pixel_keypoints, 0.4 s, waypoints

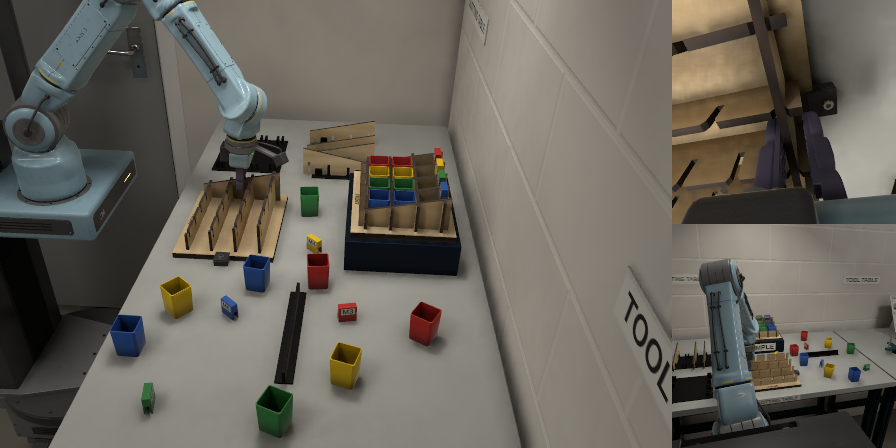R -213 -90 1360, -11 83 55, 6 -55 83, 15. Base. Camera 731, 2 -83 -55

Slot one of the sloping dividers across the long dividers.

R405353490403432490406421490 B500500500
